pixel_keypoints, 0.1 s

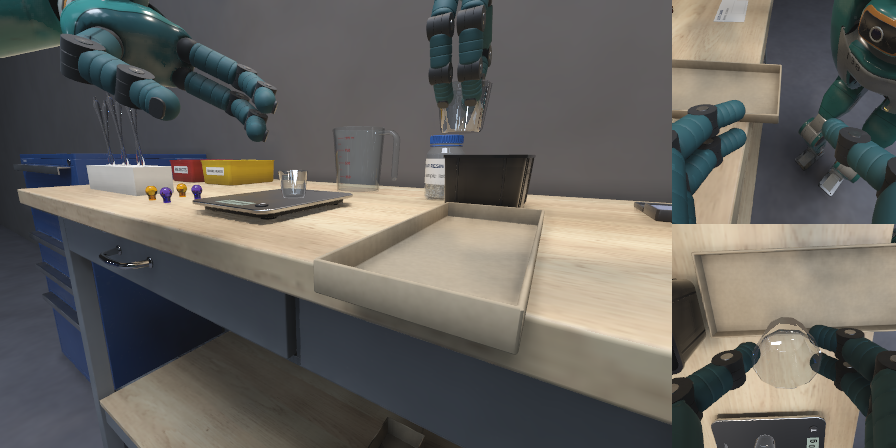R 122 -125 292, 0 98 21, -56 17 -81, 35, tips 0 -26 145, 12 26 147, -12 27 146. L -82 -78 208, 72 59 -37, -57 18 -80, 56, tips 0 37 146, 12 -36 147, -12 -36 147. Camera 84, 0 -98 -22

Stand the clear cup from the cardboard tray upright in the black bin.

R649130639641315604633307660t500509498i500494498m500493498 L295223500316310490423333508t500500500i500500500m500500500
